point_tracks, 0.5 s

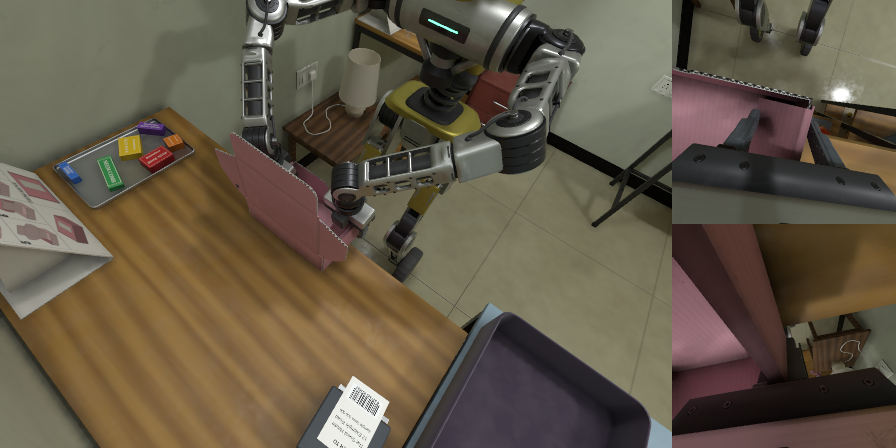R -139 -113 912, 14 30 94, -77 -56 29, 9. L 36 1 828, 7 39 92, 77 56 -29, 65. Base. Camera 1500, 11 -57 -82
0: (270.1, 160.8, 0.799)
1: (287.9, 184.6, 0.908)
2: (280.2, 179.0, 0.916)
10: (347.8, 202.1, 0.718)
11: (363.2, 233.3, 0.816)
12: (336.2, 214.1, 0.841)
base: (0.000, 0.000, 0.000)

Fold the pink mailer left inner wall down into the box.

0: (270.1, 163.5, 0.807)
1: (287.6, 184.8, 0.917)
2: (282.3, 181.0, 0.923)
10: (347.3, 215.2, 0.719)
11: (366.7, 239.6, 0.820)
12: (339.8, 220.3, 0.845)
